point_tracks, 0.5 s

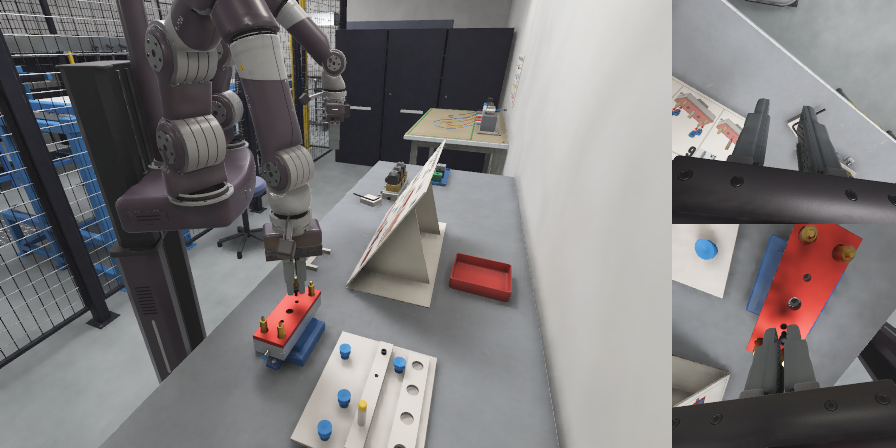R -74 113 628, 0 89 46, -98 10 -19, 9. L -6 -245 1040, -1 88 47, -9 -46 88, 30. Base. Camera 1353, 0 -89 -47
0: (290.8, 226.6, 0.572)
1: (302.4, 283.2, 0.631)
2: (286.7, 285.2, 0.625)
10: (333.1, 101.2, 0.984)
11: (332.2, 140.5, 1.062)
12: (333.6, 144.7, 1.018)
base: (0.000, 0.000, 0.000)

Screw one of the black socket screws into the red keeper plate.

0: (291.5, 231.4, 0.576)
1: (300.6, 287.4, 0.634)
2: (289.8, 288.9, 0.630)
10: (333.1, 101.2, 0.984)
11: (332.2, 140.5, 1.062)
12: (333.5, 144.7, 1.018)
